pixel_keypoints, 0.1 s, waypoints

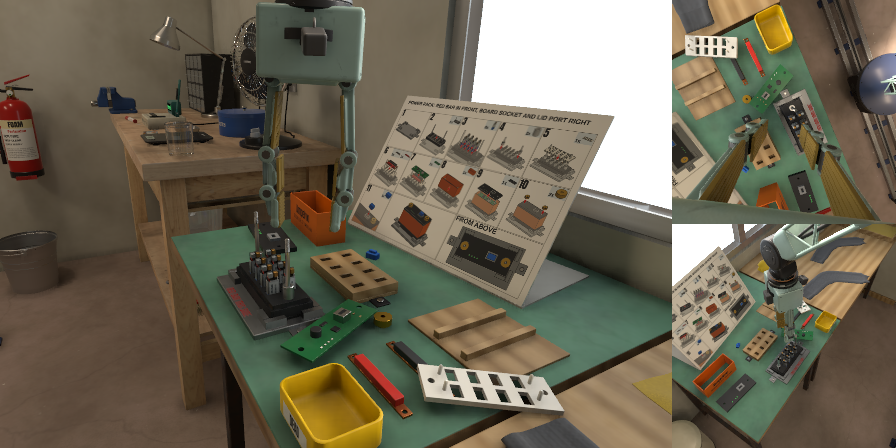R -39 -20 587, -6 94 32, -100 -8 5, 64. Camera 325, 2 -94 -34

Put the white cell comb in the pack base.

R491343473518490463456479484
